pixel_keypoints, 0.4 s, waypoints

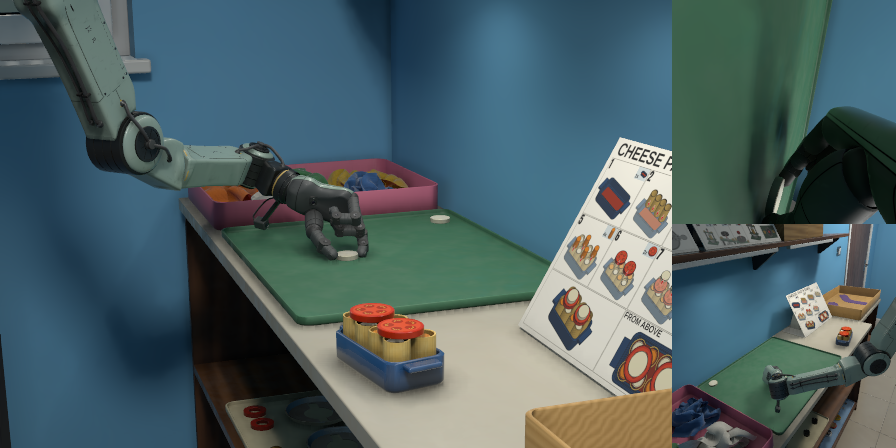R 18 47 1919, 26 67 -69, 96 -10 26, 19, tips 18 29 149, 20 82 151, 8 52 80, -13 49 71. Base. Camera 501, -2 -97 -23

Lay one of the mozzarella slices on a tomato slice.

R492466499502534500516531498t502506499i501493499m500501500r500501500
